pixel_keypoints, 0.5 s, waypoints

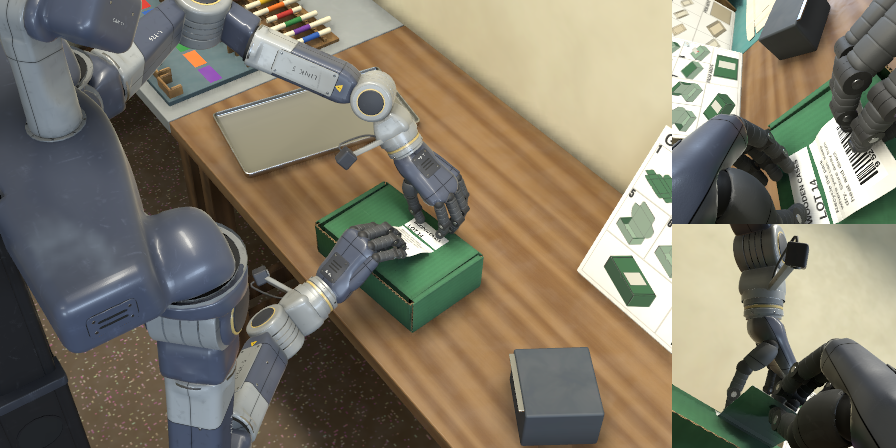R 82 28 1604, 74 -17 65, 26 -83 -50, 0, tips 16 43 122, 22 54 125, 5 54 124, -13 53 121, -27 53 109. L 155 -1 1657, 12 66 74, -72 -45 52, 30, tips 15 -24 124, 21 -69 125, 4 -69 125, -12 -70 121, -27 -72 109. Base. Camera 1259, -3 -71 -70

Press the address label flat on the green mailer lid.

R495545500t501505498i499496498m500498499r500499500l500500500 L588424502581490502604511503t500500500i500500501m500500500r500500500l500500500 B500500500
